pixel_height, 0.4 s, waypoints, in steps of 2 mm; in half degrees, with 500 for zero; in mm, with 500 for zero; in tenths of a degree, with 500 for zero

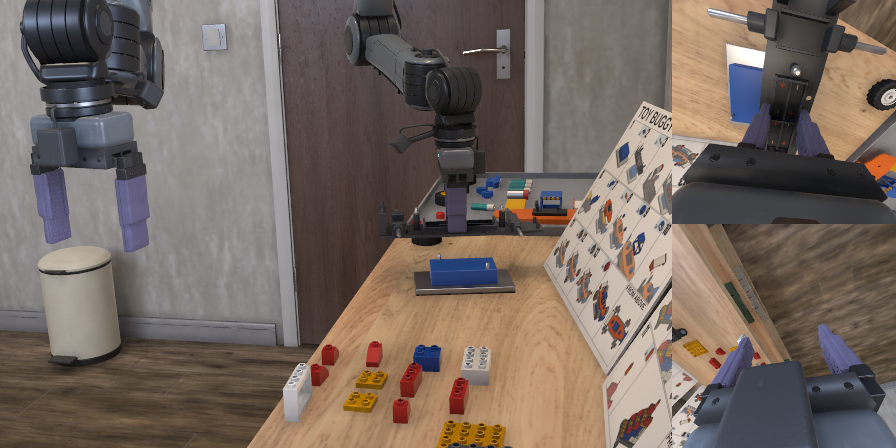R -258 223 859, 0 100 0, -89 0 46, 94. L 174 358 1345, 0 100 0, 5 0 100, 38. Base. Camera 1207, -1 25 97, 100 5 0

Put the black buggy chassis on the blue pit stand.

R094232492 L457238417499500500489 B500500500
